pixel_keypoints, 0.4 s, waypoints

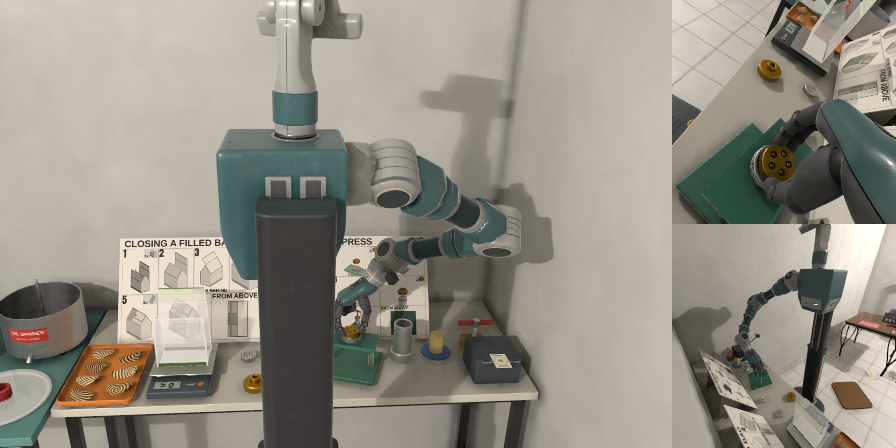R 41 273 1464, -1 97 26, -100 1 -8, 34, tips 16 23 124, 24 71 125, 7 72 124, -10 43 56, -22 41 51. Base. Camera 1688, 2 -93 -38

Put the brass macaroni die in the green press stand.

R515590500524654499506654500t500499500i500501500m500501500r500500500l501500501 B501500500
